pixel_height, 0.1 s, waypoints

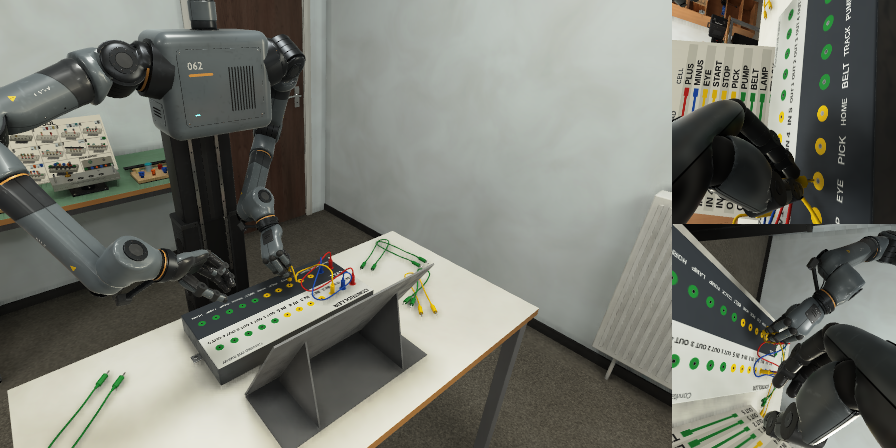R -235 541 710, 74 67 -1, 2 -1 100, 25, tips 17 26 124, 25 67 125, 6 67 124, -13 41 66. L -131 663 956, 52 85 -1, 2 -1 100, 2, tips 18 -33 124, 24 -49 123, 6 -53 127, -13 -42 58. Base. Camera 763, 1 46 89, 100 -2 0

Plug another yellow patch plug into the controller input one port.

R223289222500500500501t500500500i500501500m500500500r500499499 L285273098500500500498t500491497i500501499m500508497r500500500 B500500500
